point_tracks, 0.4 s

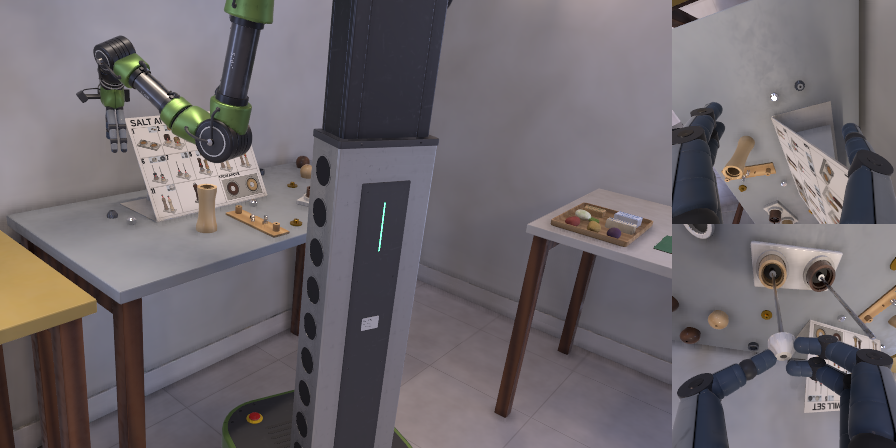R -12 -320 1921, -52 78 33, -20 27 -94, 12, tips 0 -16 130, 12 18 131, -12 9 128. L -581 -220 1527, -9 94 34, -48 -34 81, 126, tips 0 75 145, 12 -74 147, -12 -74 147. Base. Camera 605, 9 -93 -35
0: (350.9, 94.8, 1.882)
1: (332.5, 125.5, 1.937)
2: (330.5, 126.6, 1.906)
3: (0.000, -0.016, 0.130)
4: (0.012, 0.018, 0.131)
5: (-0.012, 0.009, 0.128)
10: (111.2, 92.8, 1.486)
11: (108.6, 133.1, 1.586)
12: (118.1, 145.7, 1.468)
13: (0.000, 0.075, 0.145)
14: (0.012, -0.074, 0.147)
15: (-0.012, -0.074, 0.147)
base: (0.000, 0.000, 0.000)

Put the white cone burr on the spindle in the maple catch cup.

0: (350.7, 97.3, 1.885)
1: (331.9, 128.0, 1.934)
2: (330.7, 128.7, 1.915)
3: (0.000, -0.007, 0.125)
4: (0.012, 0.004, 0.123)
5: (-0.012, 0.007, 0.127)
10: (111.2, 92.8, 1.486)
11: (108.6, 133.1, 1.587)
12: (118.1, 145.7, 1.468)
